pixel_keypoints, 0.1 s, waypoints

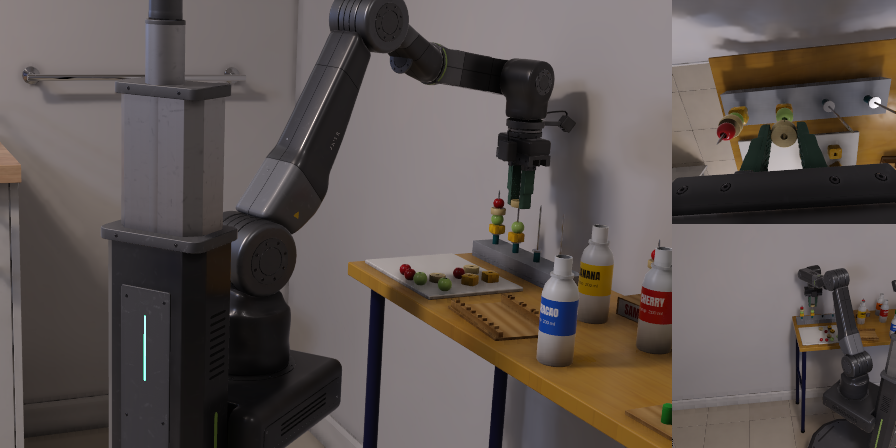R 342 -44 2073, -4 97 22, 40 22 -89, 28. Base. Camera 1352, 4 -97 -22

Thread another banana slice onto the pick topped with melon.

R686379502674471500687477503 B501500500
